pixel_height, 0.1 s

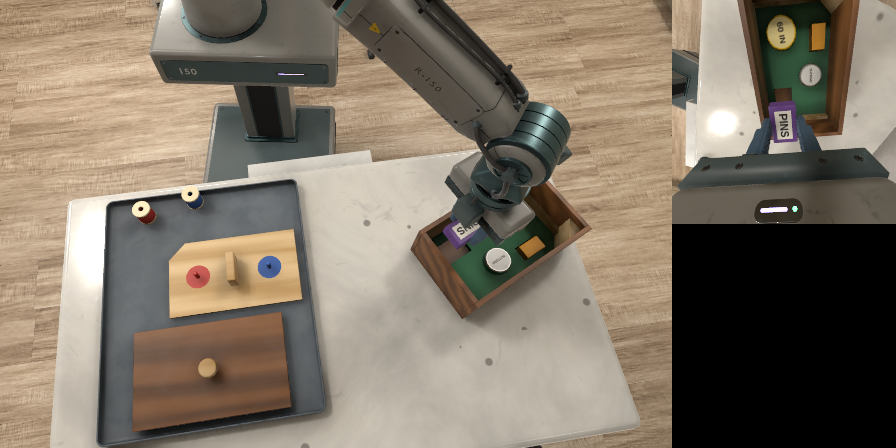R 205 643 264, 0 100 0, 54 0 -84, 35. Camera 772, 1 92 38, 100 -1 0

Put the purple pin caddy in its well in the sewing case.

R467227123500500499465
